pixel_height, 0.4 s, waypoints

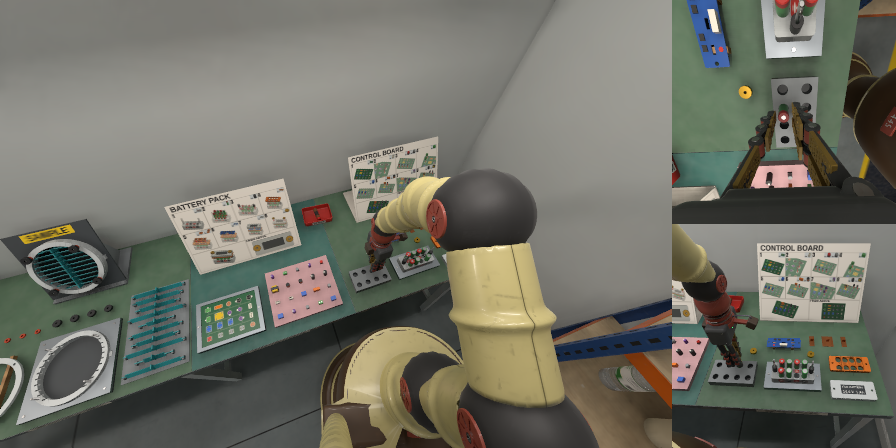R 145 862 394, 0 100 -1, 32 0 -95, 26. Base. Camera 941, 0 83 56, 100 0 0

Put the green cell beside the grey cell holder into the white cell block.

R373263076500500500500 B500500500
